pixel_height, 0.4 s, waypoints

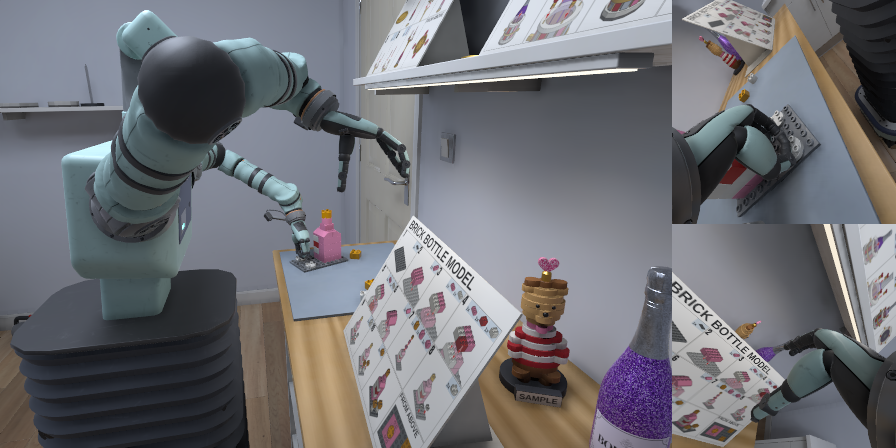R 54 121 641, 21 95 -23, 97 -24 -7, 81, tips 13 -10 103, 18 89 104, 3 89 105. L -116 481 1229, 0 100 0, -54 0 84, 0, tips 14 -35 90, 16 -41 91, 5 -38 53. Base. Camera 504, 0 29 96, 100 2 0

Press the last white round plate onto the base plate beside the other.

R372177383t500500500 L300256023500500500500t503481487i503516487m500500500 B500500500
